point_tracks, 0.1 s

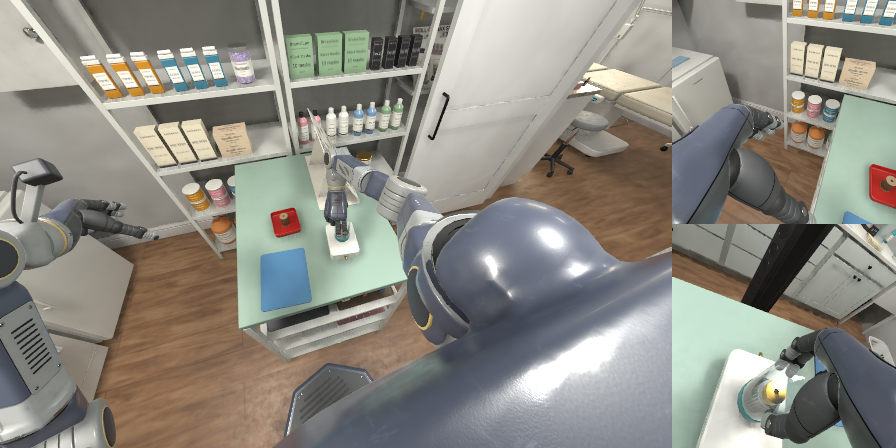R 22 7 814, 6 62 78, -5 79 -61, 49, tips 15 11 124, 24 75 125, 6 75 125, -10 43 56, -22 41 51. L -403 -5 447, 29 10 95, 84 45 -30, 96, tips 15 12 123, 21 -106 124, 4 -106 125, -13 -107 122, -28 -104 102. Base. Head -36 52. Camera 760, 0 -62 -79
0: (339.6, 202.2, 0.719)
1: (341.4, 217.6, 0.835)
2: (340.7, 232.7, 0.792)
3: (0.015, 0.011, 0.124)
4: (0.024, 0.075, 0.125)
5: (0.006, 0.075, 0.125)
6: (-0.010, 0.043, 0.056)
7: (-0.022, 0.041, 0.051)
10: (40.3, 211.5, 0.333)
11: (150.1, 234.2, 0.429)
12: (117.3, 208.0, 0.465)
13: (0.015, 0.012, 0.123)
14: (0.021, -0.106, 0.124)
15: (0.004, -0.106, 0.125)
16: (-0.013, -0.107, 0.122)
17: (-0.028, -0.104, 0.102)
base: (0.000, 0.000, 0.000)
head: (-0.634, 0.902)

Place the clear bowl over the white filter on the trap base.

0: (340.1, 202.2, 0.721)
1: (341.6, 219.2, 0.832)
2: (340.5, 231.0, 0.798)
3: (0.018, 0.033, 0.121)
4: (0.022, 0.064, 0.123)
5: (0.006, 0.066, 0.123)
7: (-0.021, 0.041, 0.052)
10: (40.7, 211.2, 0.333)
11: (150.3, 234.0, 0.430)
12: (117.5, 207.9, 0.465)
head: (-0.634, 0.900)
